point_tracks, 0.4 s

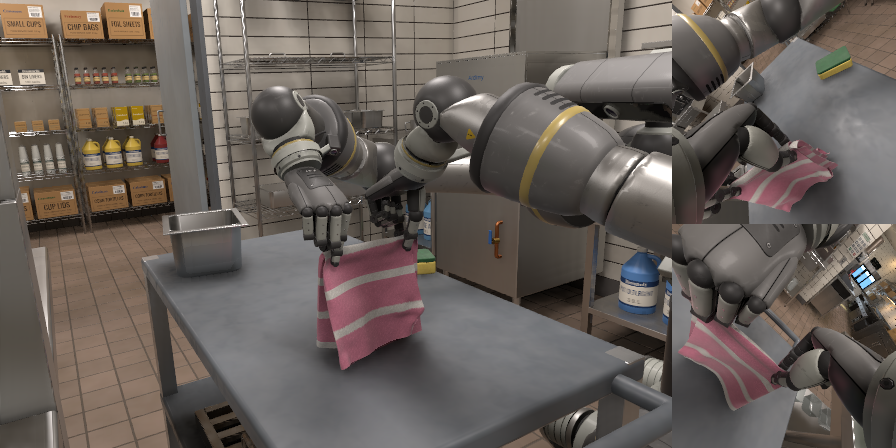R -5 41 660, 4 97 24, 54 18 -82, 0, tips 13 31 106, 14 43 106, 5 38 53, -8 36 47, -18 35 43. L 90 23 714, 5 97 24, 54 18 -82, 0, tips 13 -29 104, 15 -42 105, 5 -38 53, -9 -36 47, -18 -35 43. Camera 1201, -4 -97 -24
0: (326.6, 160.8, 0.631)
1: (327.1, 254.0, 0.668)
2: (335.5, 257.6, 0.652)
3: (0.013, 0.031, 0.106)
4: (0.014, 0.043, 0.106)
5: (0.005, 0.038, 0.053)
6: (-0.008, 0.036, 0.047)
7: (-0.018, 0.035, 0.043)
10: (399.4, 151.6, 0.686)
11: (405.6, 241.3, 0.706)
12: (396.2, 238.3, 0.723)
13: (0.013, -0.029, 0.104)
14: (0.015, -0.042, 0.105)
15: (0.005, -0.038, 0.053)
16: (-0.009, -0.036, 0.047)
17: (-0.018, -0.035, 0.043)

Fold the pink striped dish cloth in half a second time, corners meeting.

0: (322.6, 146.1, 0.633)
1: (323.3, 239.8, 0.670)
2: (331.6, 243.1, 0.654)
3: (0.015, 0.050, 0.099)
4: (0.018, 0.025, 0.098)
6: (-0.008, 0.035, 0.048)
7: (-0.018, 0.034, 0.044)
10: (395.3, 138.0, 0.688)
11: (401.5, 227.7, 0.709)
12: (392.2, 225.0, 0.725)
13: (0.014, -0.045, 0.099)
14: (0.017, -0.026, 0.097)
15: (0.006, -0.037, 0.053)
17: (-0.017, -0.034, 0.043)
